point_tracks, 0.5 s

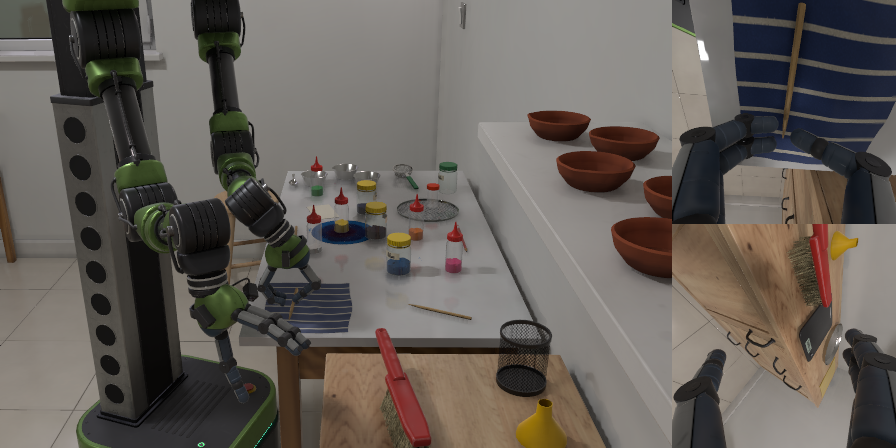R -100 214 1039, 64 76 -14, 61 -61 -51, 126, tips 0 -75 146, 12 74 147, -12 74 147. L -98 165 1470, 1 93 37, 100 0 -3, 12, tips 0 15 129, 12 -14 131, -12 -14 131. Base. Camera 728, -1 -93 -37
0: (216.9, 305.5, 1.055)
1: (240.4, 392.2, 1.076)
2: (295.8, 342.2, 1.002)
3: (0.000, -0.075, 0.146)
4: (0.012, 0.074, 0.147)
5: (-0.012, 0.074, 0.147)
10: (286.4, 249.4, 1.426)
11: (296.0, 302.0, 1.470)
12: (280.7, 301.9, 1.471)
13: (0.000, 0.015, 0.129)
14: (0.012, -0.014, 0.131)
15: (-0.012, -0.014, 0.131)
base: (0.000, 0.000, 0.000)

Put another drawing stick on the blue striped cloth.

0: (217.0, 305.4, 1.056)
1: (240.4, 392.2, 1.076)
2: (295.8, 342.2, 1.002)
10: (284.6, 246.5, 1.437)
11: (294.2, 298.8, 1.481)
12: (279.1, 298.7, 1.482)
